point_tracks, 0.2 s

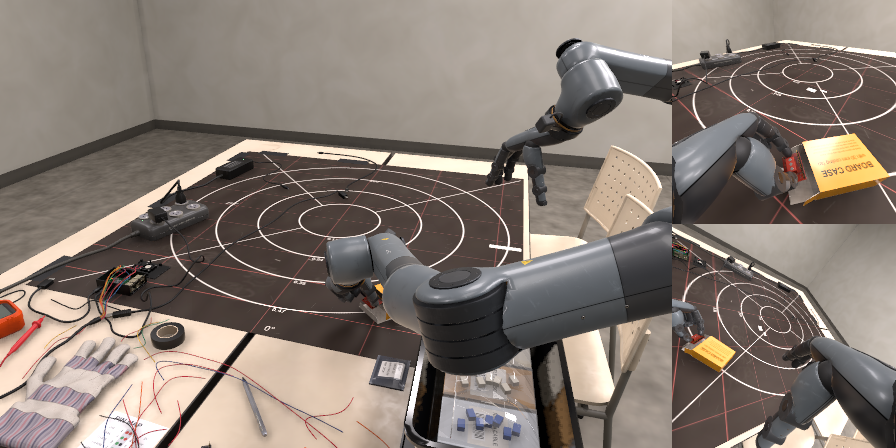R 339 -67 964, 0 91 42, -45 -37 81, 96, tips 17 -13 122, 29 106 124, 6 107 125, -18 107 121. L 63 149 1051, 49 65 58, 60 23 -77, 11, tips 17 -27 124, 25 -64 125, 6 -44 67, -13 -42 59. Camera 619, 0 -91 -42
0: (525.9, 124.0, 0.914)
1: (539.9, 197.6, 0.917)
2: (494.4, 177.9, 1.011)
3: (0.017, -0.013, 0.122)
4: (0.029, 0.106, 0.124)
5: (0.006, 0.107, 0.125)
6: (-0.018, 0.107, 0.121)
10: (336.8, 260.4, 0.982)
11: (370.7, 298.7, 1.039)
12: (360.9, 293.5, 1.063)
13: (0.017, -0.027, 0.124)
14: (0.025, -0.064, 0.125)
15: (0.006, -0.044, 0.067)
16: (-0.013, -0.042, 0.059)

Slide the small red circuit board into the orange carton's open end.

10: (339.8, 262.5, 0.982)
11: (371.4, 299.3, 1.045)
12: (364.9, 296.0, 1.060)
13: (0.018, -0.031, 0.123)
14: (0.025, -0.060, 0.124)
15: (0.006, -0.044, 0.066)
16: (-0.014, -0.042, 0.059)
